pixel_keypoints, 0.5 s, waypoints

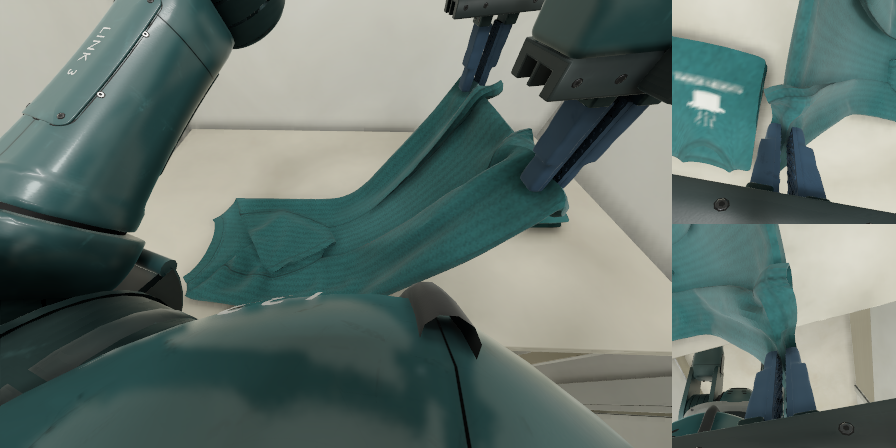R 183 -44 193, 10 62 78, 99 -4 -10, 6. L 197 -206 320, 9 61 78, -100 3 9, 8. Base. Head 20 52. Camera 434, 0 -62 -79

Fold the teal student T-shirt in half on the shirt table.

R713134554620426529646422527 L611116525582288516598285515 B500500500 E499500
